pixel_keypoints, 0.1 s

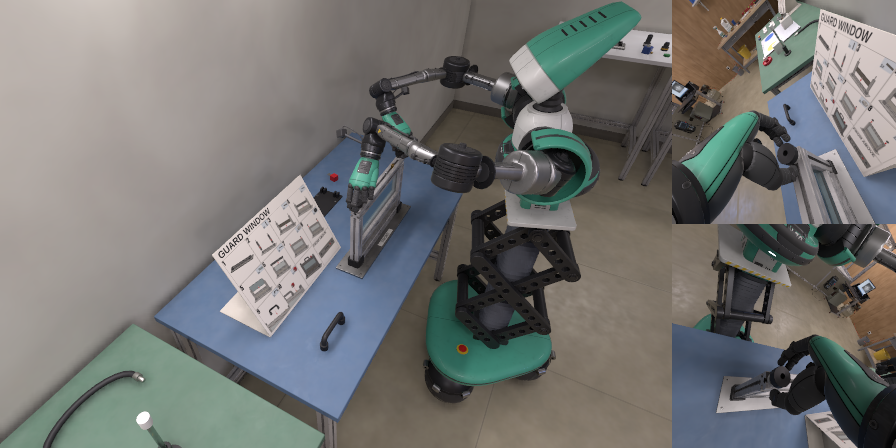R 223 -255 1461, 1 76 64, 59 52 -62, 38, tips 16 20 124, 24 73 125, 6 73 125, -10 40 66, -21 39 60. L 63 -65 1243, 1 75 66, 38 -61 69, 39, tips 15 -20 124, 24 -73 125, 6 -74 125, -10 -41 65, -21 -39 59. Base. Camera 1791, -1 -76 -65

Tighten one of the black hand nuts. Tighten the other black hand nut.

R566343499554385499571394501t500500500m500500500r500500500l500500500 L521415501521458499520474502t500500500i500501500m500500500r500500500l500500500 B500500500
